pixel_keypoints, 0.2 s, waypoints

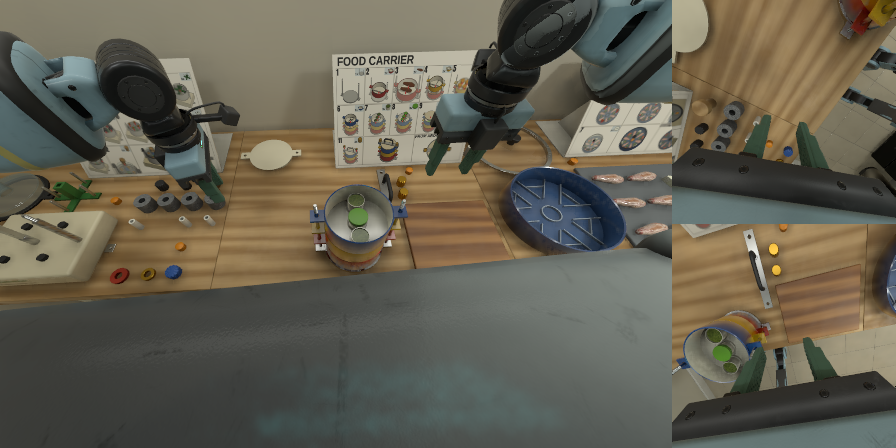R 202 -103 403, 0 49 87, 100 -5 3, 52. L -244 -73 458, 1 50 87, 32 82 -47, 36. Base. Head -6 60. Camera 554, 0 -50 -87

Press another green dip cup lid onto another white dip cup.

R650317501591414500630412500 L336367536375454528370424528 B499500500 E501500
